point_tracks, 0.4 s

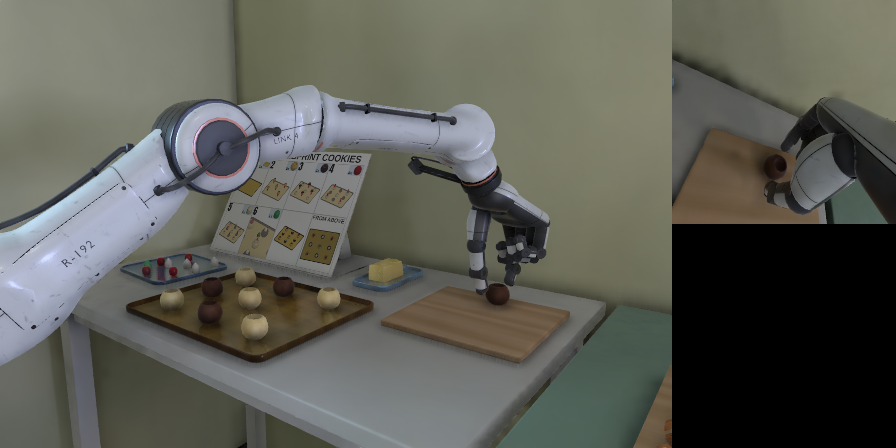R 290 100 970, 0 98 19, 82 -11 57, 34, tips 21 28 177, 22 105 178, 9 62 105, -14 57 93, -31 56 85. Base. Camera 343, -1 -98 -19
0: (499.2, 212.6, 0.947)
1: (485.6, 280.7, 0.954)
2: (505.1, 275.7, 0.985)
3: (0.021, 0.028, 0.177)
4: (0.022, 0.105, 0.178)
5: (0.009, 0.062, 0.105)
6: (-0.014, 0.057, 0.093)
7: (-0.031, 0.056, 0.085)
base: (0.000, 0.000, 0.000)

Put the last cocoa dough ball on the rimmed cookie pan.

0: (499.9, 224.3, 0.951)
1: (488.4, 291.5, 0.961)
2: (504.0, 287.1, 0.986)
3: (0.021, 0.035, 0.177)
4: (0.022, 0.098, 0.178)
5: (0.009, 0.062, 0.104)
6: (-0.014, 0.058, 0.093)
7: (-0.030, 0.056, 0.085)
